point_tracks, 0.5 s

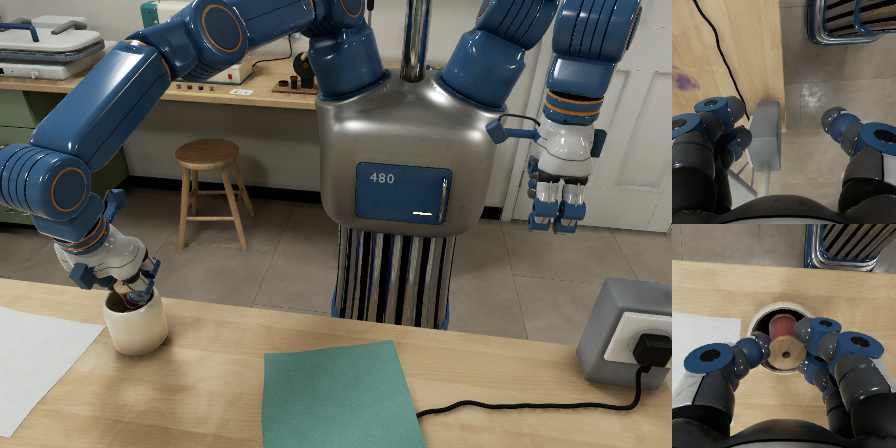R -299 81 690, 4 57 82, 99 9 -11, 17, tips 0 -20 115, 16 17 117, -16 20 117. L 270 -29 635, -1 83 56, 15 -55 82, 59, tips 0 42 116, 15 -40 117, -15 -40 117. Camera 569, 1 -83 -55
0: (83.4, 232.9, 0.592)
1: (110.5, 278.8, 0.692)
2: (134.9, 281.7, 0.688)
3: (0.000, -0.020, 0.115)
4: (0.016, 0.017, 0.117)
5: (-0.016, 0.020, 0.117)
10: (568.9, 112.2, 0.568)
11: (537.2, 185.7, 0.668)
12: (549.6, 217.2, 0.603)
13: (0.000, 0.042, 0.116)
14: (0.015, -0.040, 0.117)
15: (-0.015, -0.040, 0.117)

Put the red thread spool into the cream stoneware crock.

0: (86.3, 237.2, 0.599)
1: (118.2, 282.4, 0.698)
2: (132.3, 284.0, 0.696)
3: (0.000, -0.018, 0.114)
4: (0.012, 0.015, 0.116)
5: (-0.011, 0.016, 0.115)
10: (568.9, 112.1, 0.569)
11: (537.2, 185.6, 0.668)
12: (549.6, 217.2, 0.603)
